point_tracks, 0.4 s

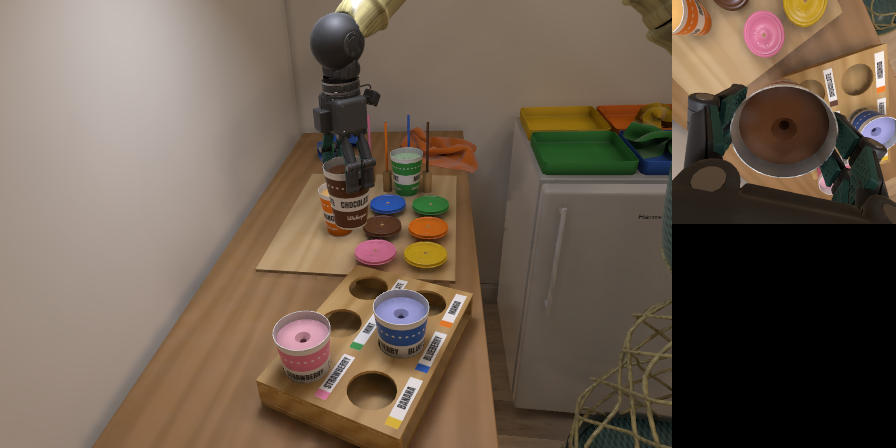R 21 -89 907, 8 87 49, 43 41 -80, 84. Camera 1438, -8 -87 -49
0: (341.6, 109.2, 0.848)
1: (334.3, 164.7, 0.949)
2: (360.2, 183.9, 0.866)

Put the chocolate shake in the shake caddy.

0: (353.9, 121.3, 0.803)
1: (349.3, 177.6, 0.905)
2: (368.2, 200.4, 0.821)
